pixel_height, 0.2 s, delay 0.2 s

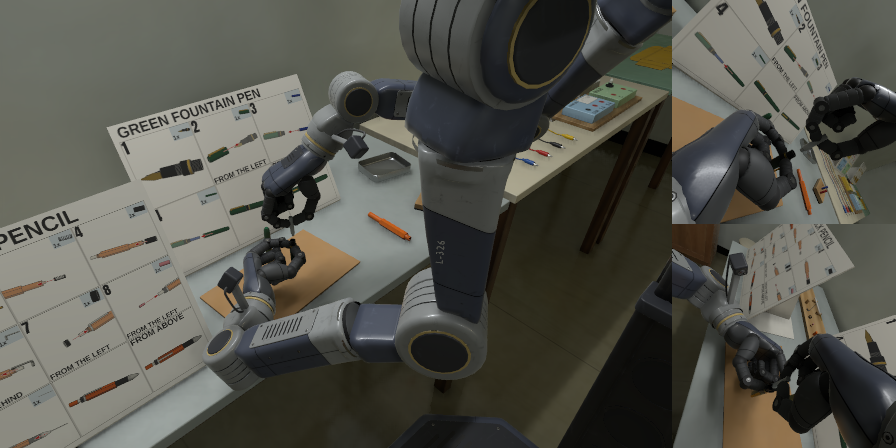R -77 469 619, 1 100 -7, -96 -1 -29, 0, tips 18 37 106, 19 54 108, 7 45 63, -10 43 56, -22 42 51. L -68 512 621, 72 -5 69, 68 -11 -72, 0, tips 18 -35 106, 19 -55 108, 6 -45 63, -10 -43 57, -20 -38 54. Base. Camera 611, 0 60 80, 100 0 0

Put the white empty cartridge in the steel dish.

R289224145500500500500t502513492i503485489m500499500r500500500l501500500 L296245098500500500499t501481489i503517487m500500501r500501500l501500500 B500500500
